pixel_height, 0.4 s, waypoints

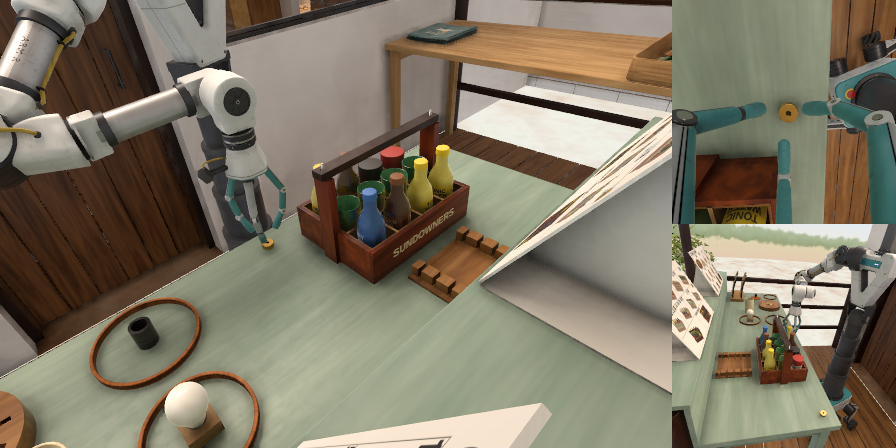R -206 510 676, 0 100 0, -14 0 99, 46, tips 0 -29 199, 25 15 199, -26 15 199. Base. Camera 566, -6 60 80, 100 9 0

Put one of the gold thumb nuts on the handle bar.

R265234036500494500499t500500500i500499500m500500499 B500500500
